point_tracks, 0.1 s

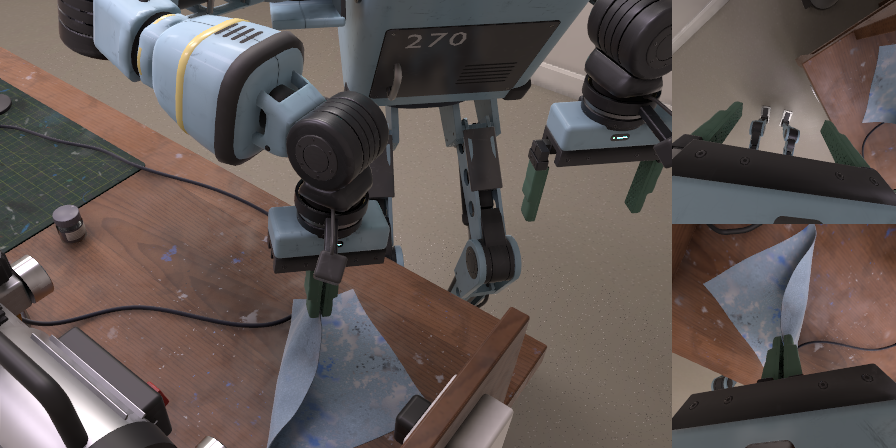R -18 86 718, -10 76 64, -97 8 -24, 3. L 272 -22 735, 0 73 68, -99 8 -8, 110. Camera 1406, 0 -73 -68
0: (328.3, 216.7, 0.642)
1: (328.5, 301.3, 0.721)
2: (308.2, 303.5, 0.716)
10: (612.7, 110.7, 0.653)
11: (524.7, 207.3, 0.729)
12: (638.0, 198.4, 0.740)

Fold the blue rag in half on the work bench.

0: (358.5, 207.9, 0.674)
1: (354.6, 289.7, 0.754)
2: (333.6, 294.1, 0.745)
10: (612.7, 110.5, 0.653)
11: (524.7, 207.0, 0.729)
12: (638.0, 198.2, 0.740)
